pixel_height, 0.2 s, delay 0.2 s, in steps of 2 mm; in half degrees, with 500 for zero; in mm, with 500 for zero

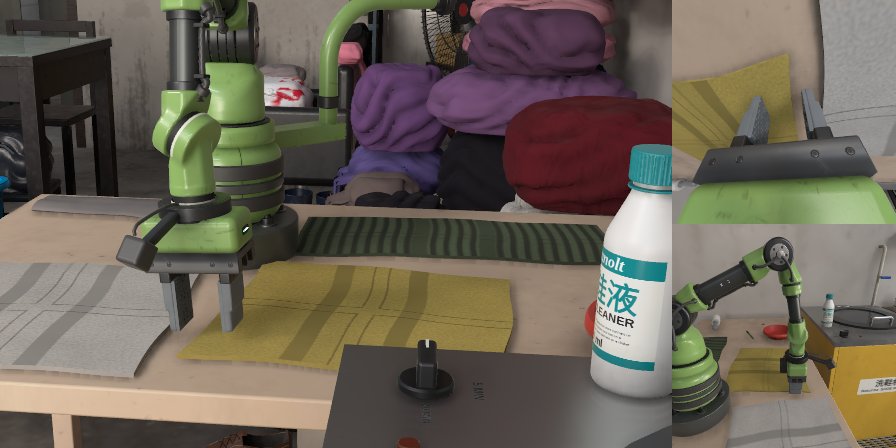R -123 333 810, 7 100 -1, -98 8 20, 42. Camera 1110, 0 28 96, 100 -1 0

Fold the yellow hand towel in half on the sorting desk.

R205318386501500501500
